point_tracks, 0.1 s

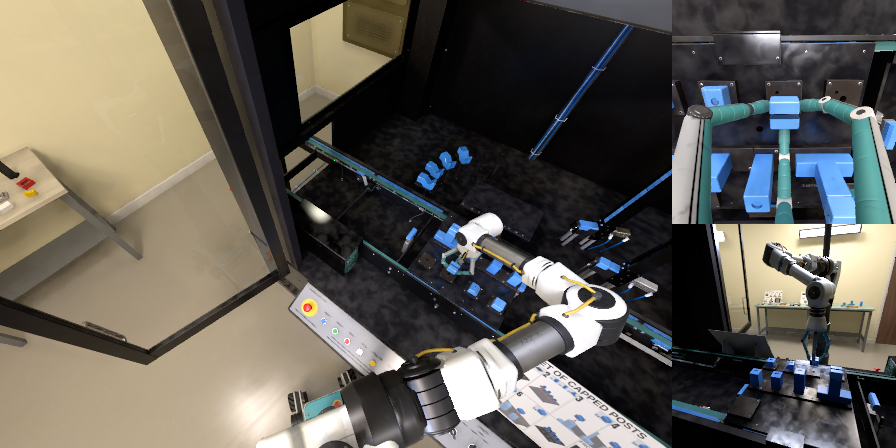R 481 173 1150, 0 56 83, -34 -78 53, 35, tips 0 -25 198, 23 14 199, -17 10 198. Base. Camera 1276, -1 -57 -82
0: (464.5, 251.5, 1.050)
1: (457.2, 271.6, 1.135)
2: (449.5, 260.0, 1.164)
3: (0.000, -0.025, 0.198)
4: (0.023, 0.014, 0.199)
5: (-0.017, 0.010, 0.198)
base: (0.000, 0.000, 0.000)

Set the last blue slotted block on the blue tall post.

0: (473.6, 241.6, 1.014)
1: (464.2, 261.5, 1.103)
2: (458.2, 252.9, 1.124)
3: (0.000, -0.014, 0.195)
4: (0.008, -0.001, 0.193)
5: (-0.008, 0.005, 0.195)
